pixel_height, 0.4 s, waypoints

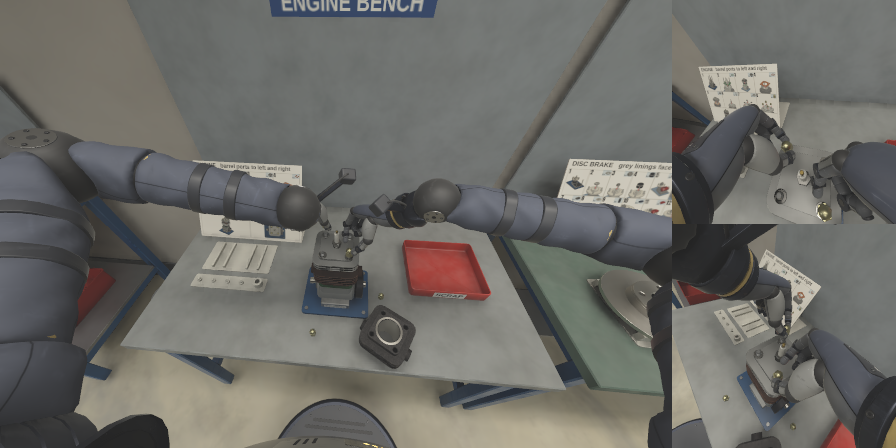R 34 410 334, -36 91 -19, -47 0 88, 14, tips 15 26 124, 15 67 125, 7 43 74, -10 40 66, -22 39 59. L -28 409 403, 36 91 20, 47 0 -88, 5, tips 16 -32 124, 16 -59 125, 6 -45 63, -10 -42 56, -22 -41 51. Base. Head 5 46. Camera 704, 0 72 70, 100 0 0

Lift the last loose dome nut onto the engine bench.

R349245289500541500501t500500500i500500500m500500500r500499500l501500500 L324222295500500500495t502487496i502512495m500500500r500500500l500500500 B500500500
